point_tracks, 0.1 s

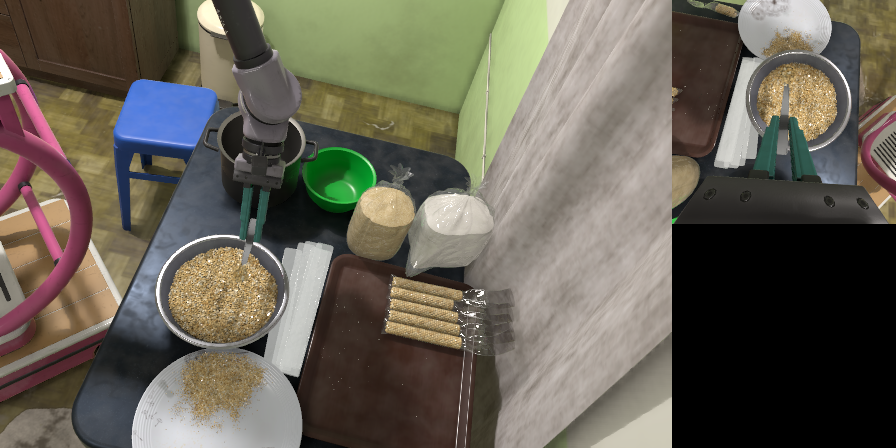R -151 17 1070, -18 91 36, -98 -18 -3, 14. Camera 1740, 13 -60 -79
0: (258.7, 168.6, 1.026)
1: (259.2, 234.3, 1.070)
2: (240.5, 231.0, 1.069)

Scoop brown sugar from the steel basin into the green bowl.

0: (268.2, 156.5, 1.030)
1: (264.9, 221.8, 1.074)
2: (253.6, 219.9, 1.073)
